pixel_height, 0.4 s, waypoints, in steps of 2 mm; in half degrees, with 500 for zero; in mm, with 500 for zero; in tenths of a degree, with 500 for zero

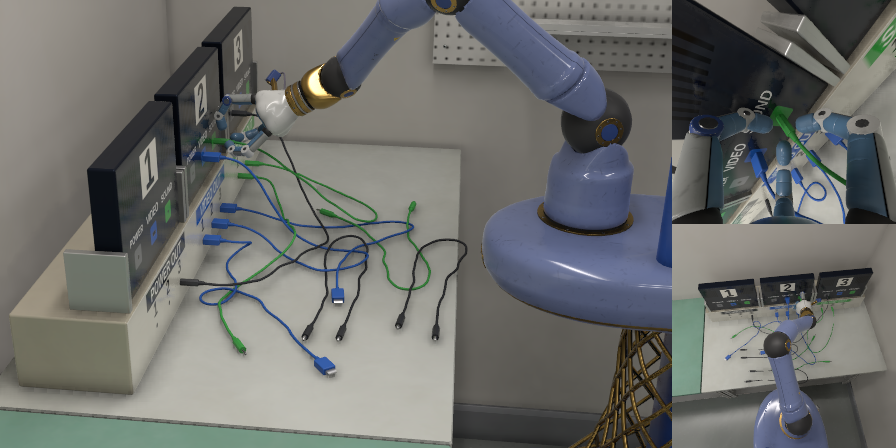R -199 668 1806, -85 51 13, 50 86 -8, 29, tips 0 -22 133, 20 11 132, -19 11 133. Base. Camera 1645, 0 42 91, 100 -1 0

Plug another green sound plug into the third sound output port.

R256131495493512489491t500503500i497498500m502499499 B500500500
